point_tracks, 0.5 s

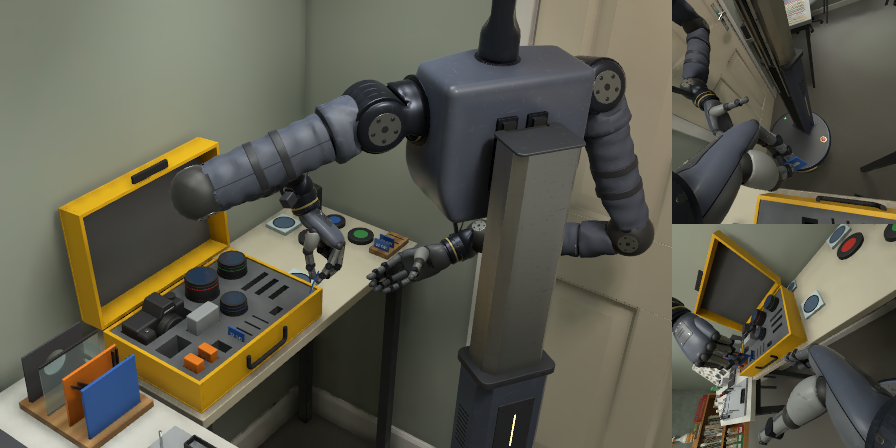R 119 113 1960, -62 48 -63, -69 7 72, 96, tips 15 -12 123, 21 106 124, 4 106 125, -13 107 122, -28 104 102. L -39 104 1895, -24 91 33, -97 -26 2, 0, tips 16 -40 124, 25 -53 126, 7 -54 124, -10 -43 56, -22 -42 51. Base. Camera 1290, 3 -85 -53
0: (422.7, 248.5, 2.035)
1: (411.6, 275.6, 1.918)
2: (371.7, 277.1, 2.002)
3: (0.015, -0.012, 0.123)
4: (0.021, 0.106, 0.124)
5: (0.004, 0.106, 0.125)
6: (-0.013, 0.107, 0.122)
7: (-0.028, 0.104, 0.102)
10: (329.6, 220.2, 1.855)
11: (311.2, 272.5, 1.895)
12: (320.6, 275.0, 1.894)
13: (0.016, -0.040, 0.124)
14: (0.025, -0.053, 0.126)
15: (0.007, -0.054, 0.124)
16: (-0.010, -0.043, 0.056)
17: (-0.022, -0.042, 0.051)
base: (0.000, 0.000, 0.000)

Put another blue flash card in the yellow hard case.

0: (422.7, 248.6, 2.035)
1: (411.6, 275.7, 1.918)
2: (371.7, 277.3, 2.002)
10: (326.7, 221.6, 1.866)
11: (306.5, 274.4, 1.898)
12: (315.9, 277.0, 1.898)
13: (0.018, -0.052, 0.119)
14: (0.023, -0.046, 0.123)
15: (0.006, -0.048, 0.122)
16: (-0.010, -0.042, 0.056)
17: (-0.021, -0.041, 0.052)
